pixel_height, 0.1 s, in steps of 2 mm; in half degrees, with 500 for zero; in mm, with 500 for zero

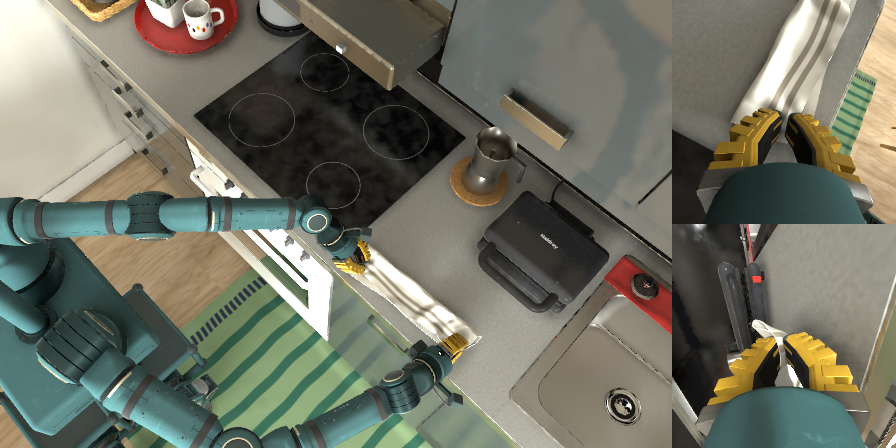R 311 1284 348, 73 36 59, -19 92 -33, 1. L 102 1306 552, 58 77 -26, -41 0 -91, 6. Camera 2226, 3 89 45, 100 -3 0

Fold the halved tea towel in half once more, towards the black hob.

R456345471500500500502 L359263459500500500501
